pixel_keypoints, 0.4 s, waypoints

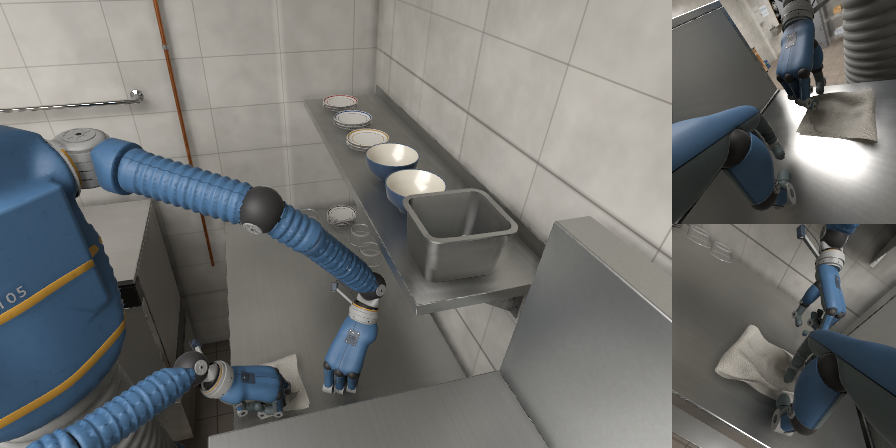R -209 533 1217, 3 81 58, 96 -18 20, 13, tips 30 47 176, 31 103 178, 11 70 119, -19 64 106. L 14 470 1261, -1 81 58, 43 -52 73, 9, tips 30 -50 176, 32 -101 179, 11 -70 120, -18 -65 107. Camera 2003, 0 -82 -58

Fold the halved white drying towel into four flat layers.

R414738492416776493424773492t500499500i500500500m500500499r500500500 L504694500507723503501739497t500500500i500500500m500500500r500500500
